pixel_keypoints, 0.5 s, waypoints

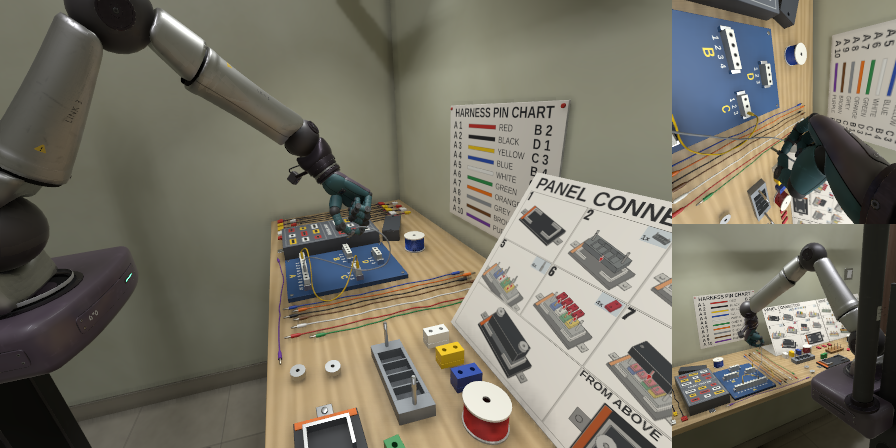R 38 26 668, 12 93 -34, 84 9 54, 0, tips 19 38 107, 19 54 108, 7 45 63, -10 43 56, -22 42 51. Base. Camera 405, -12 -93 -35

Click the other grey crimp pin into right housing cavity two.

R508457586515520569523519559t503518488i504484489m500500501r499500499l500500500
